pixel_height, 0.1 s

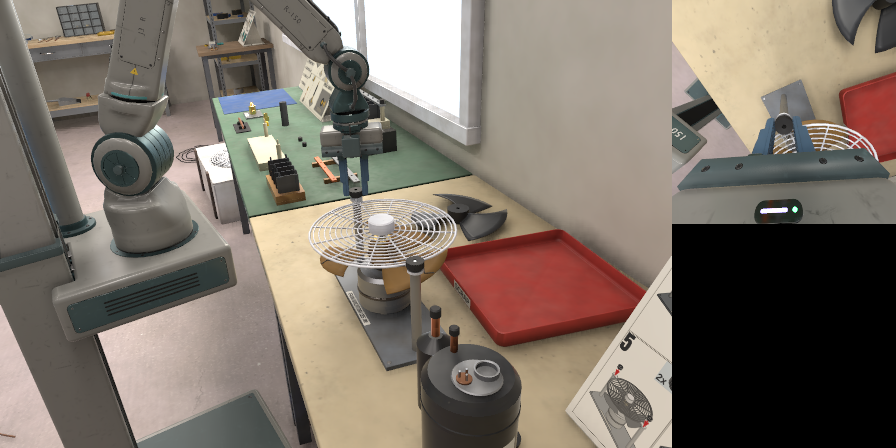R 5 384 928, 0 100 0, 100 0 -5, 25. Camera 560, -4 44 90, 100 8 0

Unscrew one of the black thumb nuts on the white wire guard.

R354187176500435500489
